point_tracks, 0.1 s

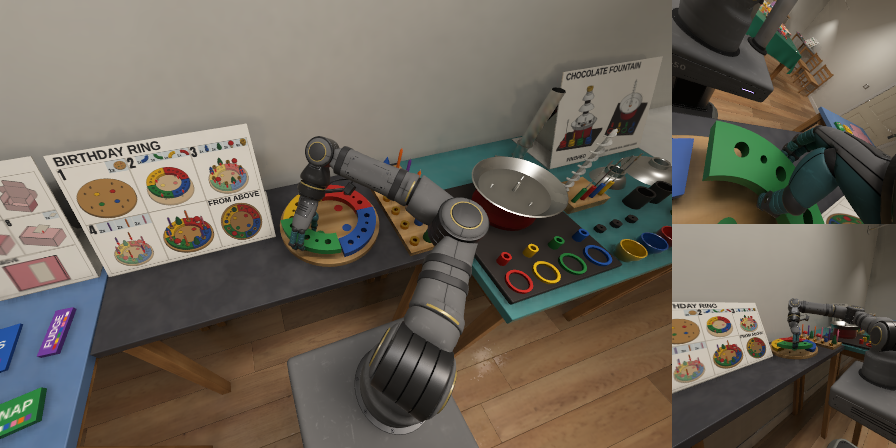R -73 37 678, -1 62 78, -50 67 -54, 44, tips 13 8 104, 18 65 105, 4 66 106. Base. Camera 617, 0 -63 -78
0: (301.9, 205.6, 0.584)
1: (312.9, 229.1, 0.696)
2: (298.4, 247.2, 0.661)
3: (0.013, 0.008, 0.104)
4: (0.018, 0.065, 0.105)
5: (0.004, 0.066, 0.106)
base: (0.000, 0.000, 0.000)

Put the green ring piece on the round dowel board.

0: (305.2, 207.0, 0.592)
1: (313.9, 232.0, 0.699)
2: (303.8, 246.1, 0.672)
3: (0.013, 0.031, 0.101)
4: (0.018, 0.052, 0.102)
5: (0.003, 0.057, 0.103)
